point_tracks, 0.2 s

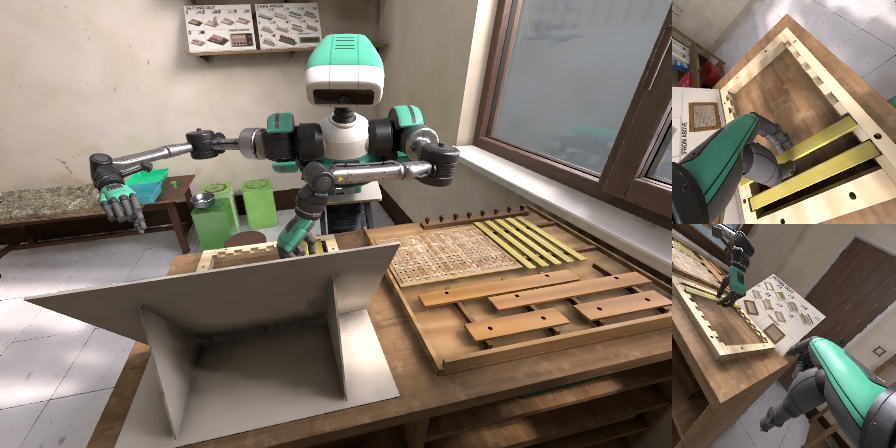R -495 10 764, 37 92 11, 57 -13 -81, 72, tips 15 -12 123, 15 105 124, 6 44 74, -10 40 66, -21 39 60. L -76 93 736, 31 80 51, 92 -38 4, 16, tips 15 -31 124, 24 -61 126, 6 -62 126, -10 -43 56, -22 -42 51. Base. Camera 476, -4 -87 -49
0: (119.0, 182.7, 0.751)
1: (139.3, 229.1, 0.802)
2: (141.1, 224.9, 0.727)
3: (0.015, -0.012, 0.123)
4: (0.015, 0.105, 0.124)
5: (0.006, 0.044, 0.074)
6: (-0.010, 0.040, 0.066)
7: (-0.021, 0.039, 0.060)
10: (284.4, 221.3, 0.674)
11: (310.6, 258.1, 0.736)
12: (297.0, 263.7, 0.735)
13: (0.015, -0.031, 0.124)
14: (0.024, -0.061, 0.126)
15: (0.006, -0.062, 0.126)
16: (-0.010, -0.043, 0.056)
17: (-0.022, -0.042, 0.051)
base: (0.000, 0.000, 0.000)

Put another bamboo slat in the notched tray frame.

0: (119.1, 182.7, 0.751)
1: (139.4, 229.0, 0.802)
2: (141.2, 224.8, 0.727)
4: (0.015, 0.106, 0.124)
10: (284.6, 221.7, 0.676)
11: (307.7, 259.2, 0.739)
12: (299.8, 262.5, 0.738)
13: (0.016, -0.039, 0.122)
14: (0.023, -0.056, 0.124)
15: (0.006, -0.058, 0.124)
16: (-0.011, -0.043, 0.056)
17: (-0.021, -0.042, 0.051)
